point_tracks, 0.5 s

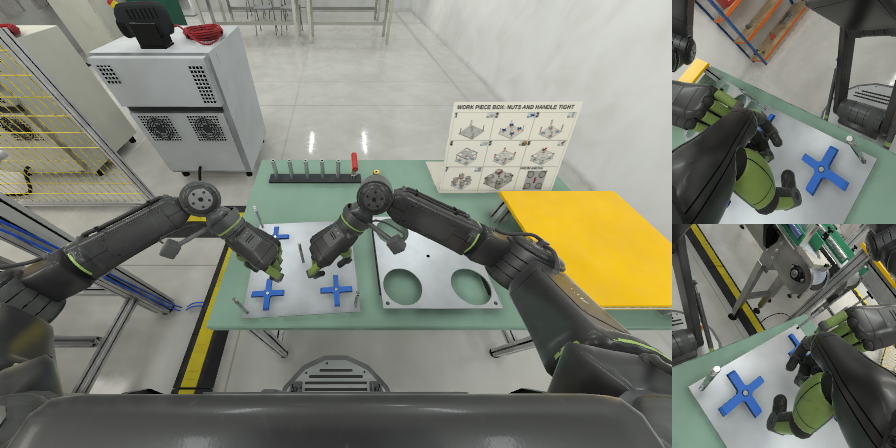R -12 113 542, -1 62 78, -88 36 -31, 19, tips 16 23 106, 17 71 107, 6 43 74, -10 41 65, -21 39 59. L -169 122 538, 1 64 76, -90 -33 29, 19, tips 17 -23 106, 17 -71 108, 6 -44 74, -10 -41 65, -22 -40 59. Base. Head 0 52. Camera 591, 0 -62 -79
0: (329.6, 242.1, 0.448)
1: (337.0, 266.3, 0.548)
2: (322.5, 273.3, 0.536)
3: (0.016, 0.023, 0.106)
4: (0.017, 0.071, 0.107)
5: (0.006, 0.043, 0.074)
6: (-0.010, 0.041, 0.065)
7: (-0.021, 0.039, 0.059)
10: (249.8, 245.4, 0.446)
11: (258.3, 270.5, 0.544)
12: (271.4, 277.1, 0.532)
13: (0.017, -0.023, 0.106)
14: (0.017, -0.071, 0.108)
15: (0.006, -0.044, 0.074)
16: (-0.010, -0.041, 0.065)
17: (-0.022, -0.040, 0.059)
base: (0.000, 0.000, 0.000)
head: (-0.001, 0.902)

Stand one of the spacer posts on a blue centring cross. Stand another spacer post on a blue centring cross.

0: (328.8, 233.7, 0.426)
1: (337.3, 261.8, 0.524)
2: (320.9, 266.0, 0.517)
6: (-0.010, 0.040, 0.066)
10: (244.7, 236.2, 0.422)
11: (254.1, 265.4, 0.518)
12: (269.6, 269.5, 0.510)
14: (0.017, -0.072, 0.108)
16: (-0.010, -0.040, 0.066)
17: (-0.021, -0.040, 0.059)
